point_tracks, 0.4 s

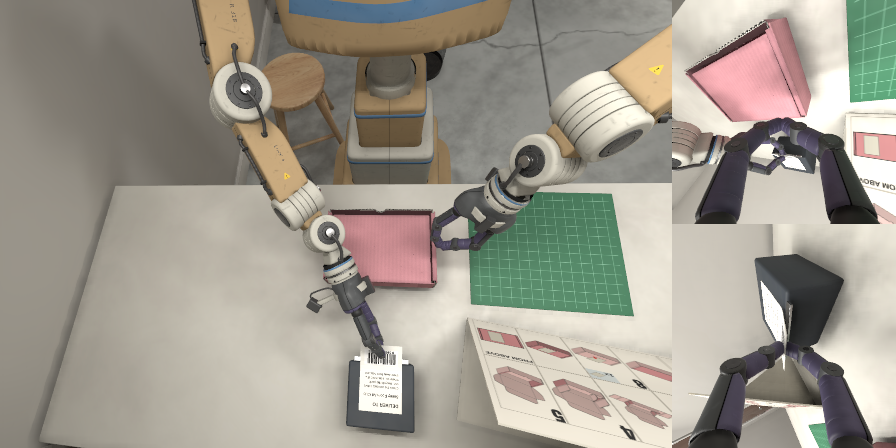R 80 230 641, 44 90 4, 16 -13 98, 0, tips 0 -6 145, 0 5 145. L 197 36 633, -30 50 81, 89 46 5, 0, tips 0 3 145, 0 -7 146. Base. Camera 1573, -15 -34 -93
0: (350.0, 289.9, 0.636)
1: (378.2, 350.5, 0.632)
2: (378.7, 345.3, 0.651)
3: (0.000, -0.006, 0.145)
4: (0.000, 0.005, 0.145)
10: (486.8, 207.7, 0.535)
11: (448.2, 245.4, 0.633)
12: (438.6, 240.4, 0.632)
13: (0.000, 0.003, 0.145)
14: (0.000, -0.007, 0.146)
base: (0.000, 0.000, 0.000)

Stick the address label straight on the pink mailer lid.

0: (349.2, 290.5, 0.625)
1: (377.9, 352.1, 0.620)
2: (378.4, 346.7, 0.640)
3: (0.000, -0.001, 0.143)
4: (0.000, -0.002, 0.142)
10: (486.8, 207.5, 0.535)
11: (448.3, 245.3, 0.633)
12: (438.7, 240.3, 0.632)
13: (0.000, -0.026, 0.124)
14: (0.000, 0.035, 0.113)
